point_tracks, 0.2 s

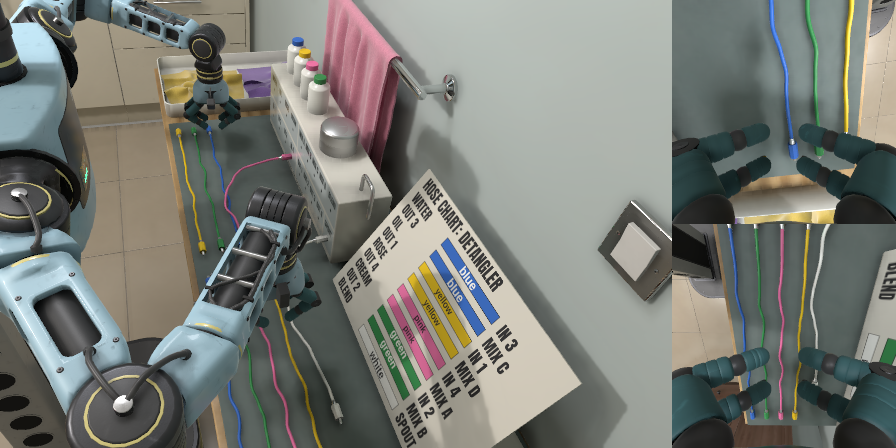R -100 147 817, -10 71 69, 94 -17 31, 24, tips 19 -20 109, 19 20 109, -19 20 109, -19 -20 109. L -308 -244 1287, -10 73 68, -98 5 -19, 24, tips 19 20 109, 19 -20 109, -19 -20 109, -19 20 109. Base. Camera 1590, 10 -71 -69
0: (274.3, 265.8, 0.733)
1: (259.2, 318.1, 0.810)
2: (286.0, 311.9, 0.824)
3: (0.019, -0.020, 0.109)
4: (0.019, 0.020, 0.109)
5: (-0.019, 0.020, 0.109)
6: (-0.019, -0.020, 0.109)
10: (209.5, 82.8, 1.205)
11: (203.8, 126.3, 1.283)
12: (221.6, 126.1, 1.291)
13: (0.019, 0.020, 0.109)
14: (0.019, -0.020, 0.109)
15: (-0.019, -0.020, 0.109)
16: (-0.019, 0.020, 0.109)
base: (0.000, 0.000, 0.000)

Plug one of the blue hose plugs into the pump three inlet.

0: (274.3, 266.0, 0.733)
1: (259.2, 318.2, 0.810)
2: (286.1, 312.0, 0.824)
4: (0.019, 0.021, 0.109)
5: (-0.019, 0.021, 0.109)
6: (-0.019, -0.021, 0.109)
10: (207.4, 83.0, 1.212)
11: (201.9, 126.6, 1.289)
12: (219.6, 125.8, 1.299)
